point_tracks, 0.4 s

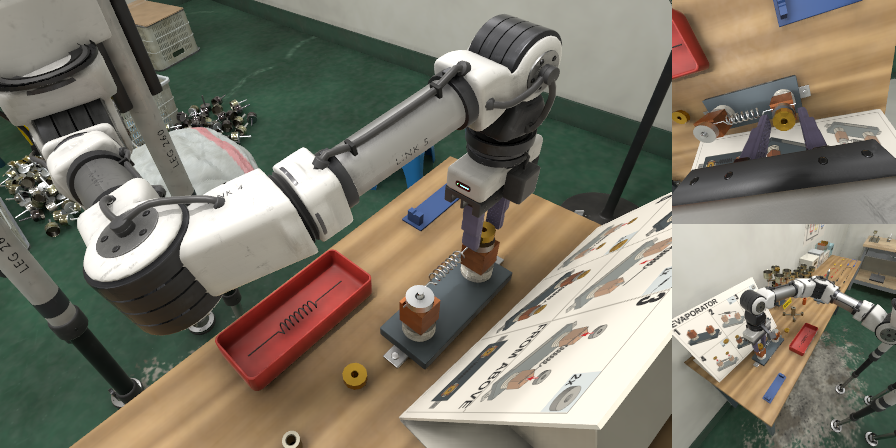R 186 6 577, 11 70 70, 74 -53 41, 39. Camera 527, -10 -71 -70
0: (495.8, 149.9, 0.492)
1: (468.0, 240.1, 0.564)
2: (496.3, 215.2, 0.589)

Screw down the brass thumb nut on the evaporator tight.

0: (495.7, 150.2, 0.491)
1: (488.6, 244.8, 0.555)
2: (476.8, 211.3, 0.597)
